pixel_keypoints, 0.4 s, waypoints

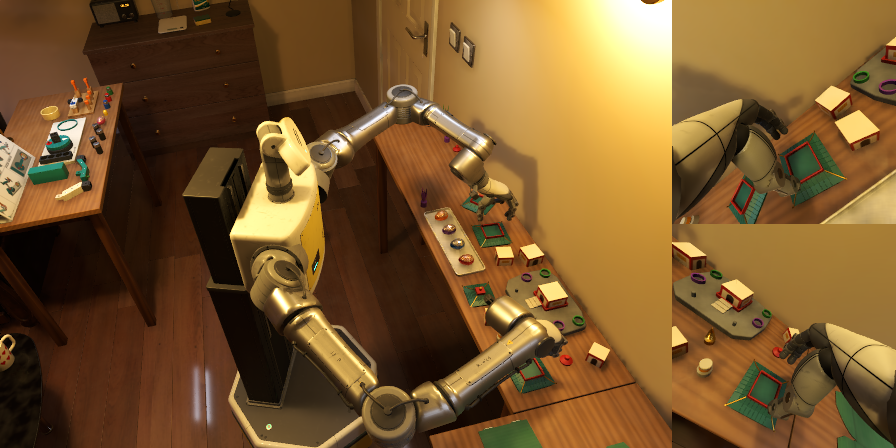R 485 315 1270, 8 73 68, 97 -22 12, 68, tips 12 9 134, 26 93 135, 7 93 136, -11 43 71. L 501 -23 1638, 8 73 68, -99 13 -3, 71, tips 12 -8 134, 25 -95 135, 7 -95 135, -11 -44 71. Base. Camera 1995, -8 -73 -68

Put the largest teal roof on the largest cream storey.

R704650501677701500713686501t500500500i500499500m500499500r500500500 L660463522639508521670503521t500501500i500500500m500499500 B500500500
